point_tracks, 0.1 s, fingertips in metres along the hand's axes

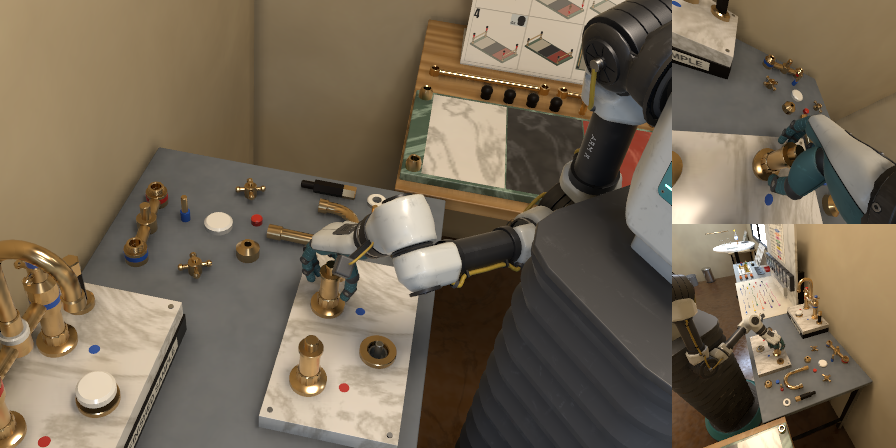R -10 94 1145, -8 72 69, -74 -50 44, 48, tips 15 15 124, 24 78 125, 7 78 125, -10 40 66, -22 39 59. Base. Camera 938, 8 -72 -69
0: (334.5, 227.9, 1.063)
1: (344.9, 293.7, 1.130)
2: (313.2, 270.5, 1.161)
3 thumb: (0.015, 0.015, 0.124)
4 index: (0.024, 0.078, 0.125)
5 middle: (0.007, 0.078, 0.125)
6 ring: (-0.010, 0.040, 0.066)
7 little: (-0.022, 0.039, 0.059)
base: (0.000, 0.000, 0.000)

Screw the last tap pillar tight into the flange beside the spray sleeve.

0: (334.7, 227.1, 1.064)
1: (349.6, 286.9, 1.141)
2: (308.3, 276.3, 1.151)
3 thumb: (0.014, 0.014, 0.124)
